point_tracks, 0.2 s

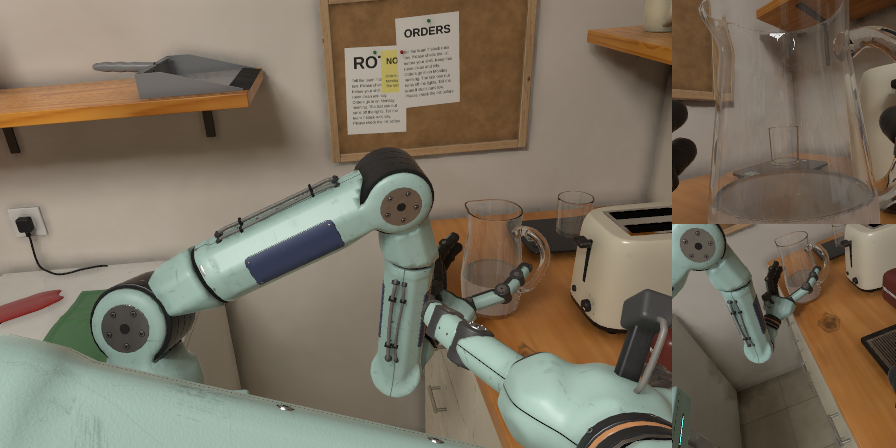R 171 109 443, 13 -7 99, 94 34 -10, 152, tips 0 -92 177, 15 90 178, -15 90 178. L 290 66 1042, 65 -67 35, 66 27 -70, 133, tips 0 79 176, 15 -77 178, -15 -77 178. Camera 642, -8 -90 -43
0: (592.5, 417.9, 0.325)
1: (442.8, 318.8, 0.452)
2: (646.7, 394.1, 0.435)
3: (0.000, -0.092, 0.177)
4: (0.015, 0.090, 0.178)
5: (-0.015, 0.090, 0.178)
10: (448.7, 302.0, 1.000)
11: (520.0, 270.4, 0.988)
12: (452.3, 245.1, 1.096)
13: (0.000, 0.079, 0.176)
14: (0.015, -0.077, 0.178)
15: (-0.015, -0.077, 0.178)

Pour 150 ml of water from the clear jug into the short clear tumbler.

0: (592.6, 419.3, 0.324)
1: (442.5, 319.6, 0.451)
2: (646.8, 395.0, 0.434)
10: (451.7, 300.0, 1.005)
11: (520.0, 267.9, 0.998)
12: (457.8, 244.7, 1.097)
13: (0.000, 0.070, 0.176)
14: (0.015, -0.071, 0.178)
15: (-0.015, -0.071, 0.178)
